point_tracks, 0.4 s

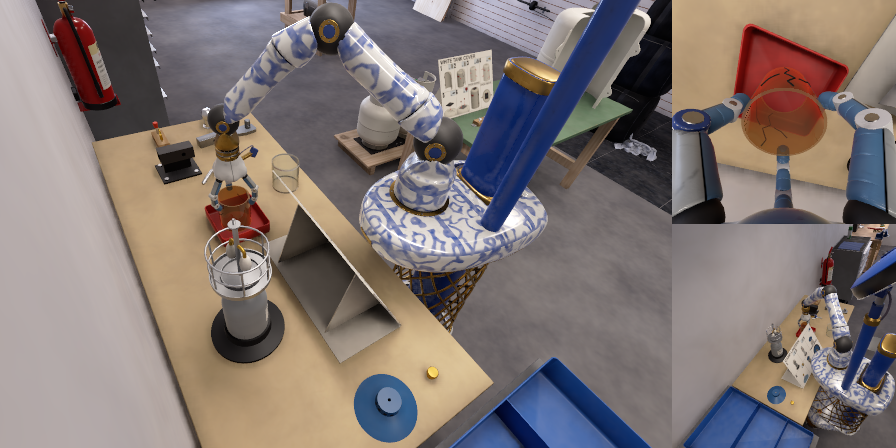R -297 -76 1053, -11 69 71, 40 69 -61, 86, tips 0 -51 147, 45 25 146, -45 24 147. Base. Camera 839, 10 -70 -71
0: (228.2, 163.2, 0.968)
1: (228.2, 185.3, 1.086)
2: (236.7, 208.9, 1.021)
3: (0.000, -0.051, 0.147)
4: (0.045, 0.025, 0.146)
5: (-0.045, 0.024, 0.147)
base: (0.000, 0.000, 0.000)

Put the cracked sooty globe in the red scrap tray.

0: (228.5, 164.0, 0.969)
1: (229.1, 187.5, 1.083)
2: (236.4, 207.9, 1.027)
3: (0.000, -0.039, 0.145)
4: (0.031, 0.014, 0.144)
5: (-0.032, 0.015, 0.145)
